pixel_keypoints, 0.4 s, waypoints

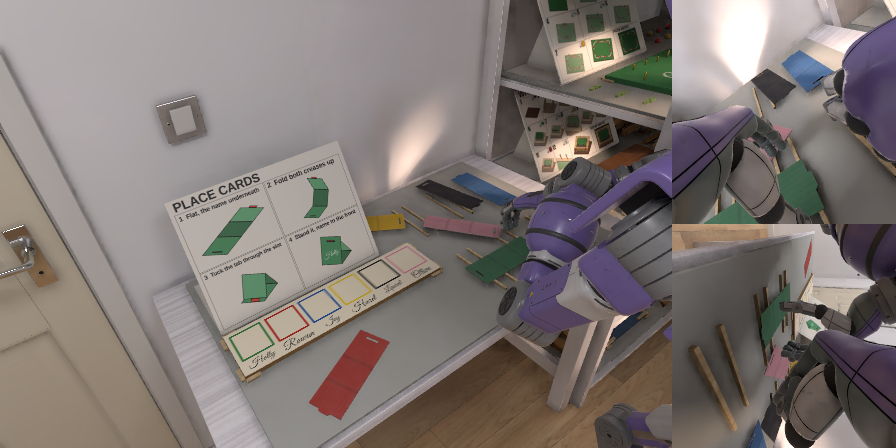R 549 -50 1099, -38 9 92, -84 38 -39, 0, tips 22 44 81, 18 48 125, 6 44 74, -10 40 66. L 461 19 1059, 10 81 57, 52 45 -72, 77, tips 15 0 124, 21 -93 125, 4 -92 125, -12 -94 121. Base. Camera 1531, -9 -81 -58

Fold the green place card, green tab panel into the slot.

Rt500500500i500500500m500500501r500500500 L698442497708523492673492500t500501500i500498500m500498500r500500500 B500500500
